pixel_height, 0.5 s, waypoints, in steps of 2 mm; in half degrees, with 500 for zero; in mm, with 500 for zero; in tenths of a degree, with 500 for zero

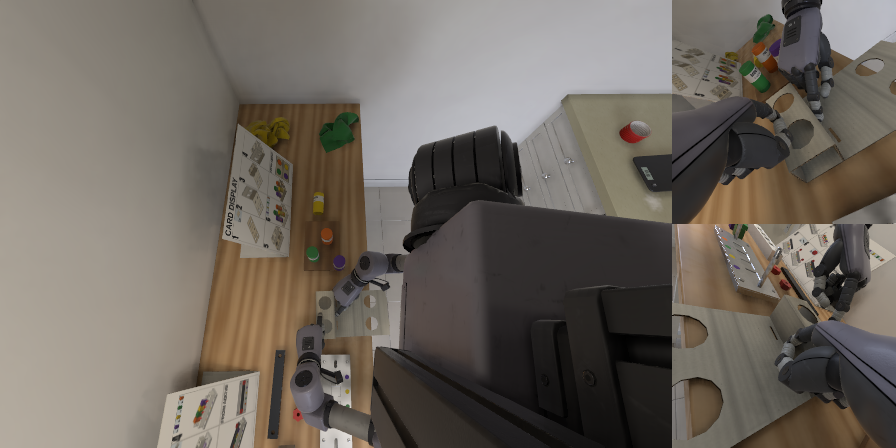R 37 973 54, -8 99 -7, -70 -11 -70, 0, tips 33 78 94, 26 110 121, 5 40 64, -11 38 59, -27 36 54. L -61 920 -65, 0 100 0, 5 0 -100, 0, tips 33 -78 94, 27 -113 120, 5 -40 64, -11 -38 59, -27 -36 55. Base. Camera 1854, 0 94 34, 100 0 0

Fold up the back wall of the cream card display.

R349298453520500480500t500500500i500501500m500499501r500500500l500500501 L305334487496502500500t500500500i499505502m500500500r500500500l500500500 B500500500
